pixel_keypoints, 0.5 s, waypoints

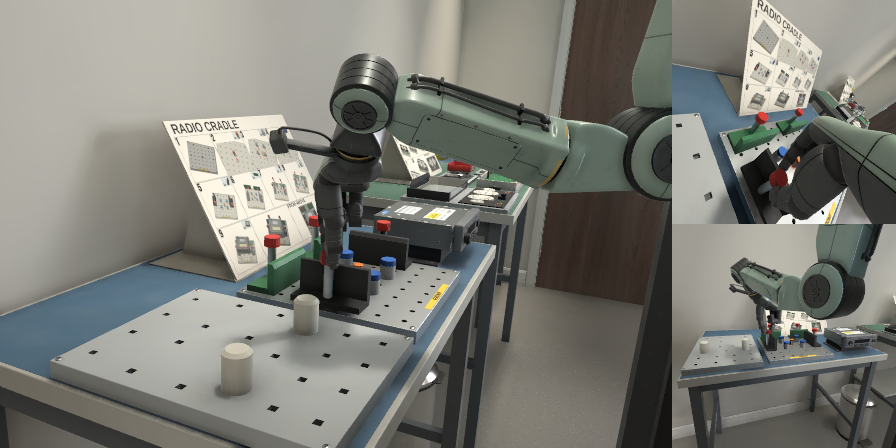R -8 39 797, -3 96 28, -11 -28 95, 14, tips 19 33 148, 21 78 150, 8 54 84, -13 50 75. Base. Camera 1157, 5 -97 -24

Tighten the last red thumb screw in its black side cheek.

R496418500495542508493535493t483509500i517492500m500500499r500500500 B500500500
